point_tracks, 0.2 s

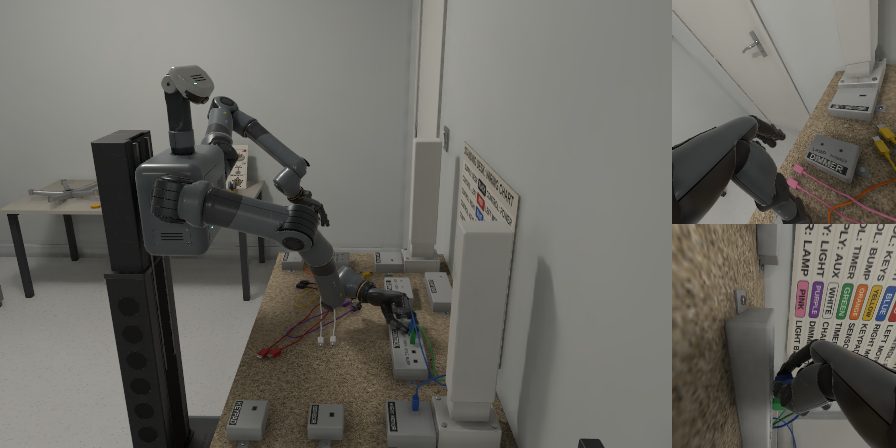R 188 284 1451, 30 75 -60, 94 -35 3, 0, tips 25 49 119, 26 75 127, 6 45 63, -14 43 56. L -75 13 1930, 10 96 28, -58 28 -76, 96, tips 17 13 122, 29 -106 123, 6 -107 125, -18 -107 121. Base. Camera 808, 0 -94 -34
0: (388.5, 291.1, 1.523)
1: (400.7, 328.8, 1.451)
2: (407.6, 326.2, 1.451)
3: (0.025, 0.049, 0.119)
4: (0.026, 0.075, 0.127)
5: (0.006, 0.045, 0.063)
6: (-0.014, 0.043, 0.056)
10: (310.4, 194.4, 1.897)
11: (304.2, 231.3, 1.886)
12: (323.7, 222.1, 1.974)
13: (0.017, 0.013, 0.122)
14: (0.029, -0.106, 0.123)
15: (0.006, -0.107, 0.125)
16: (-0.018, -0.107, 0.121)
base: (0.000, 0.000, 0.000)

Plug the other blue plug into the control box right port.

0: (390.0, 290.8, 1.521)
1: (402.3, 328.5, 1.449)
2: (409.2, 325.9, 1.450)
3: (0.025, 0.047, 0.119)
4: (0.026, 0.077, 0.127)
6: (-0.014, 0.043, 0.057)
10: (310.8, 194.5, 1.897)
11: (304.5, 231.4, 1.886)
12: (324.1, 222.2, 1.974)
